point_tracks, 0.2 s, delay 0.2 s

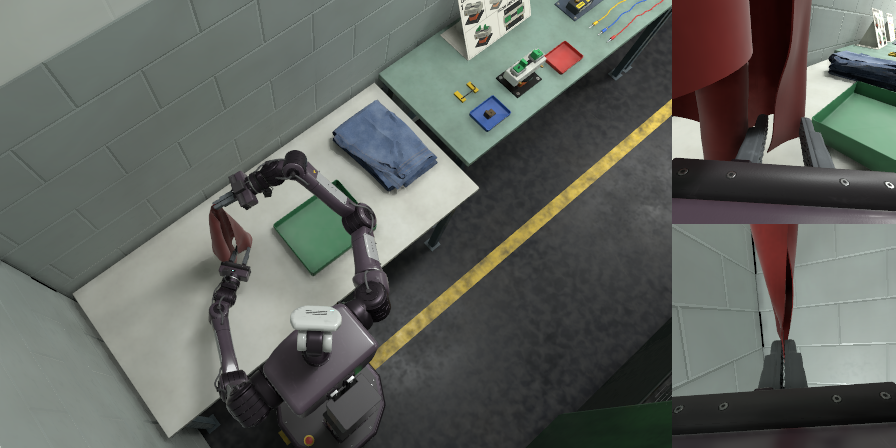R -374 -61 1774, -87 47 13, 41 85 -32, 2. L -360 98 2168, 22 -83 51, 97 22 -7, 33. Base. Camera 2206, 1 -36 -93
0: (248.9, 185.6, 1.758)
1: (215.5, 201.0, 1.778)
2: (217.8, 206.8, 1.771)
10: (232.0, 275.8, 2.107)
11: (248.4, 250.0, 2.166)
12: (235.2, 247.0, 2.170)
base: (0.000, 0.000, 0.000)

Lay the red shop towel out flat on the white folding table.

0: (249.0, 185.6, 1.758)
1: (215.6, 201.2, 1.777)
2: (217.9, 206.6, 1.771)
10: (230.7, 274.2, 2.109)
11: (248.4, 249.2, 2.167)
12: (236.2, 245.7, 2.172)
